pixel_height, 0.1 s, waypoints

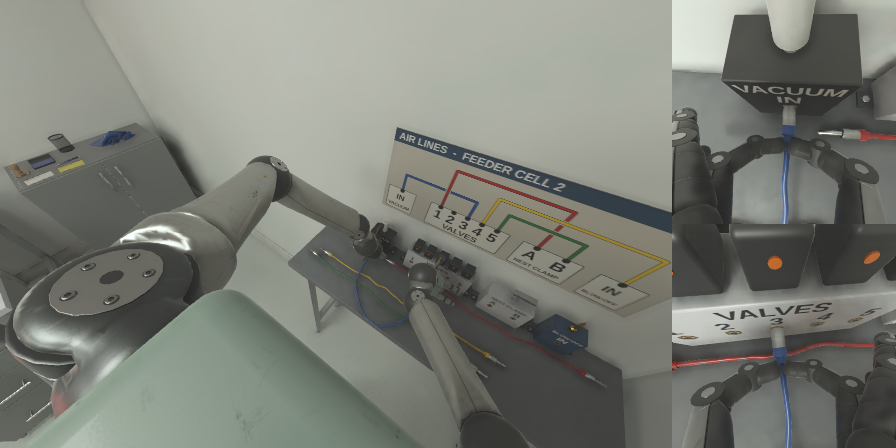R 336 767 403, 42 83 35, 75 -10 -65, 1, tips 0 -12 129, 23 95 135, 0 7 131, -23 95 135. L 149 764 549, 26 83 50, 80 11 -59, 1, tips 0 13 129, 23 -94 136, 0 -6 130, -23 -89 139. Base. Camera 805, 0 74 67, 100 0 0

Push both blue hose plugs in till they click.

R429282037500500500499t500499499i500504497m500502499r500504496 L372249041499500501499t500498497i500495496m500502496r500492494 B500500500
